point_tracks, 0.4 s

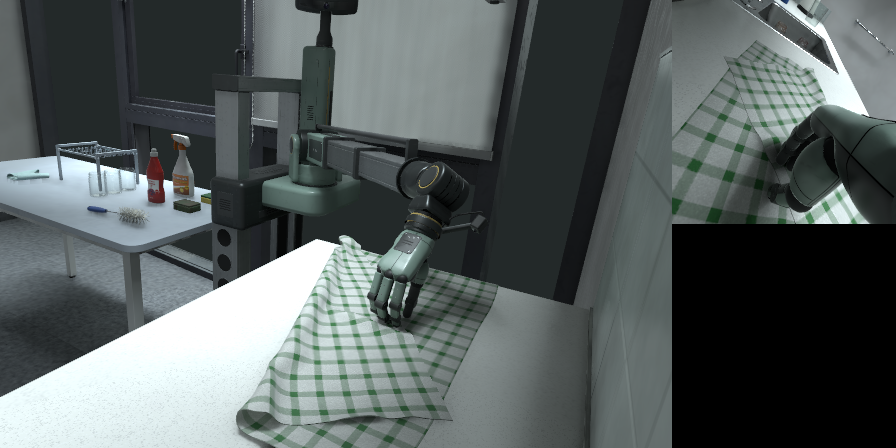R 109 152 755, -8 95 29, -66 16 -74, 24, tips 15 27 124, 21 66 125, 4 67 125, -13 67 122. Camera 1292, 7 -95 -30
0: (409.1, 246.3, 0.721)
1: (406.8, 309.4, 0.771)
2: (392.4, 317.6, 0.739)
3: (0.015, 0.027, 0.124)
4: (0.021, 0.066, 0.125)
5: (0.004, 0.067, 0.125)
6: (-0.013, 0.067, 0.122)

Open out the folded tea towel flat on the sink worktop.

0: (406.3, 249.3, 0.716)
1: (407.2, 310.9, 0.774)
2: (386.2, 322.9, 0.727)
3: (0.015, 0.017, 0.124)
4: (0.022, 0.076, 0.126)
5: (0.004, 0.076, 0.125)
6: (-0.013, 0.072, 0.122)
